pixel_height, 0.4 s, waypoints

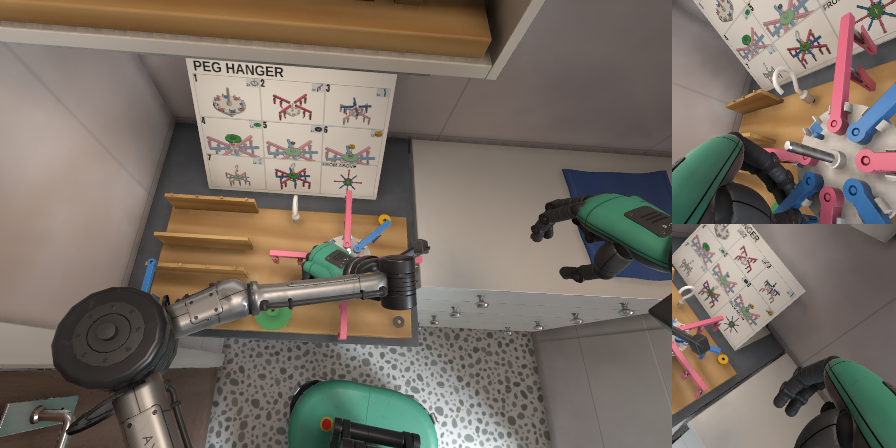R 315 399 140, 1 100 -1, -33 2 94, 40, tips 15 19 124, 23 74 125, 7 74 125, -10 41 66, -22 39 60. L 9 637 157, -23 95 -20, 65 0 -76, 6, tips 15 -36 124, 23 -57 125, 9 -57 125, -10 -43 56, -22 -42 51. Base. Camera 747, 5 92 40, 100 -6 0

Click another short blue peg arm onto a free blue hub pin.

R556251348500500500499t500500500i500499500m500500500r500500500l500500500 L321278110503501496494t503468484i497516493m496516491r500500500l500500500 B500500500
